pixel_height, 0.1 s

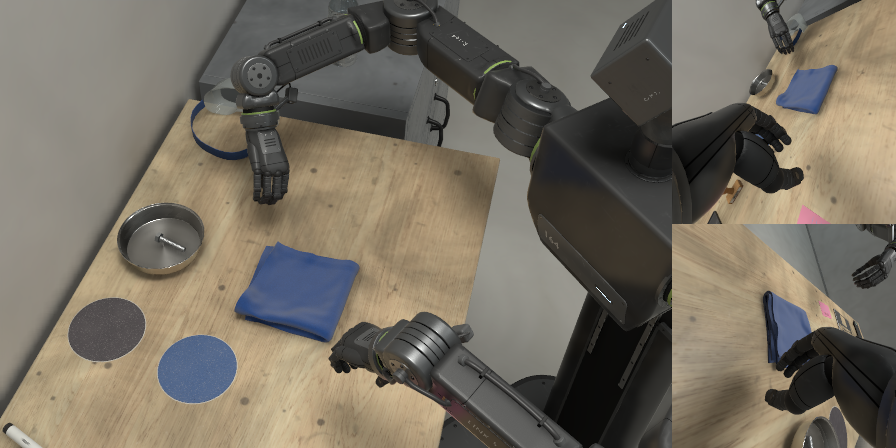R -116 1095 1022, -21 97 -9, 47 2 -88, 24, tips 13 21 104, 17 57 105, 3 58 105, -11 58 102, -23 60 92. L 47 1004 606, 0 100 0, 64 0 -77, 30, tips 13 -18 104, 18 -61 105, 3 -61 105, -10 -61 102, -23 -63 92. Camera 1175, 0 76 65, 100 0 0

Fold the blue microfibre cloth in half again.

R272216070501478498500t500499500i500500500m500500500r500500500l500500500 Lt500500500i500501500r500500500l500500500
